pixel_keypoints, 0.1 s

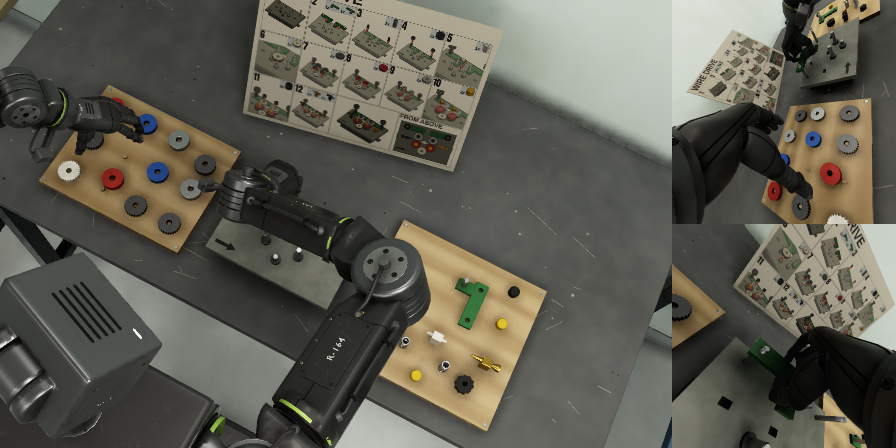R -104 -52 1427, 1 41 91, 48 -80 35, 11, tips 14 24 90, 14 56 91, 5 38 53, -9 36 47, -18 35 42. L -379 -135 1365, -8 36 93, -95 26 -18, 81, tips 13 10 103, 18 -89 104, 3 -90 105, -11 -90 102, -24 -88 86. Base. Camera 1396, 8 -36 -93

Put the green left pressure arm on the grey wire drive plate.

R435406501437462502443449500t501511496i502490495m500500500r500500500l500500500 L260326500244389500304368500t500500500i500500500m500500500l500500500 B500500500
